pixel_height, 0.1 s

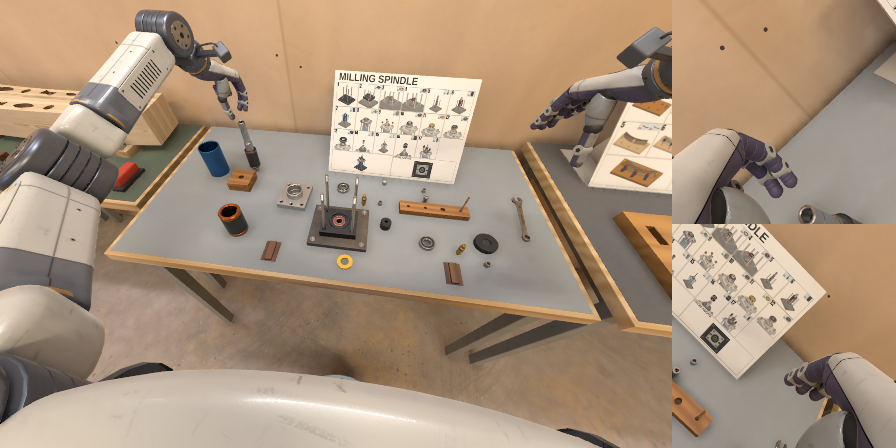R 411 257 395, 0 100 0, -4 0 100, 96, tips 15 -12 123, 21 106 124, 4 106 125, -13 107 122, -28 104 102. L -277 335 661, 0 100 0, -30 0 -95, 35, tips 15 -22 124, 24 -72 126, 6 -72 126, -10 -40 66, -22 -39 59. Camera 550, 0 79 61, 100 0 0

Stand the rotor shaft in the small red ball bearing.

R556139293t500500500i500500500m500500500r500500500l500500500 L236109214500500501501t500500500i500499500m500500500r500500500l500500500
